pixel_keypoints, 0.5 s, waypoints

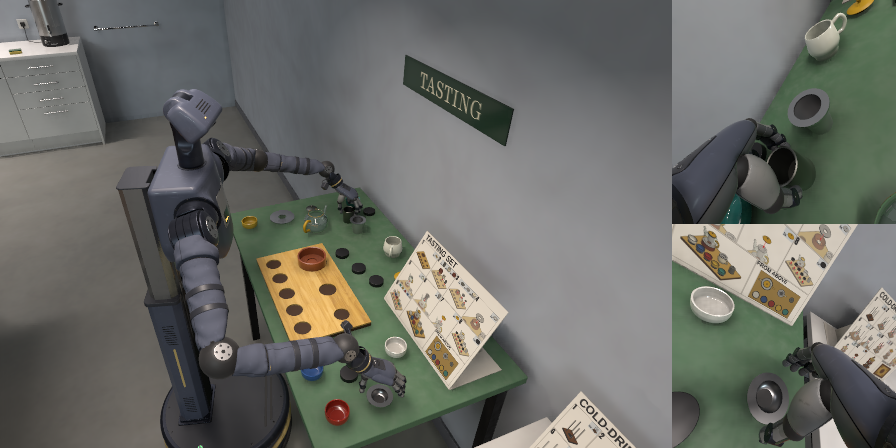R 125 461 1322, 0 83 56, 99 -7 10, 86, tips 15 -4 124, 21 97 126, 4 97 125, -12 98 122, -28 98 106. L 57 -54 2102, 0 83 56, -97 -13 19, 49, tips 15 -15 124, 24 -79 126, 6 -79 125, -10 -40 66, -22 -39 59. Base. Camera 1186, 0 -83 -56

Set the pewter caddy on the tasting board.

R545699500525744500560738500t500500500i500500499m500500500r500500500l500500500 L512446500506479499517482501t501485497i499507499m500507499r500500497l501500497 B500500500
